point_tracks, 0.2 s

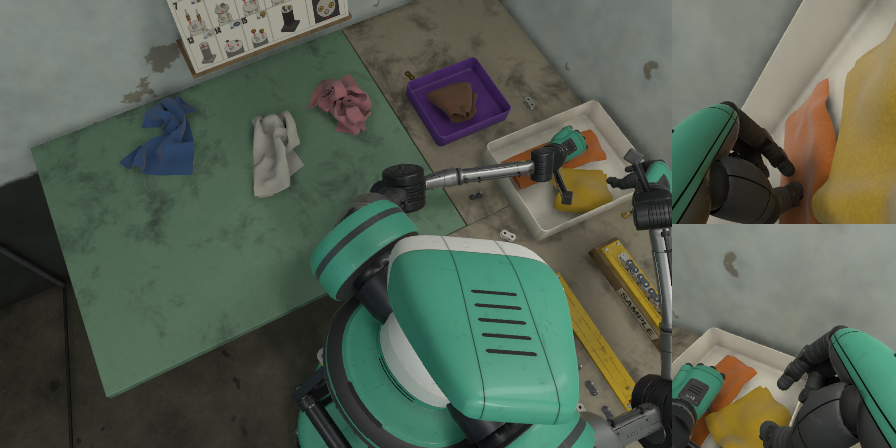R 596 -102 1091, -18 -11 98, 87 -49 10, 18, tips 15 23 124, 15 70 126, 7 44 74, -10 40 66, -21 39 59. L 599 -194 1382, 14 -10 98, -85 49 17, 0, tips 16 -37 124, 16 -59 126, 6 -44 74, -9 -40 66, -21 -39 59. Base. Camera 2042, 0 -39 -92
0: (667.1, 175.2, 0.973)
1: (613.5, 178.3, 1.089)
2: (628.4, 169.4, 1.093)
3: (0.015, 0.023, 0.124)
4: (0.015, 0.070, 0.126)
5: (0.007, 0.044, 0.074)
6: (-0.010, 0.040, 0.066)
7: (-0.021, 0.039, 0.059)
10: (576.0, 147.7, 1.264)
11: (558.3, 151.4, 1.383)
12: (565.3, 147.5, 1.380)
13: (0.016, -0.037, 0.124)
14: (0.016, -0.059, 0.126)
15: (0.006, -0.044, 0.074)
16: (-0.009, -0.040, 0.066)
17: (-0.021, -0.039, 0.059)
base: (0.000, 0.000, 0.000)

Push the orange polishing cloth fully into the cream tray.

0: (667.0, 175.0, 0.974)
1: (613.4, 178.2, 1.089)
2: (628.4, 169.3, 1.093)
3: (0.015, 0.024, 0.124)
5: (0.007, 0.043, 0.074)
6: (-0.010, 0.040, 0.065)
10: (572.3, 144.8, 1.271)
11: (554.4, 149.1, 1.391)
12: (562.5, 144.6, 1.387)
13: (0.017, -0.034, 0.125)
17: (-0.021, -0.039, 0.060)
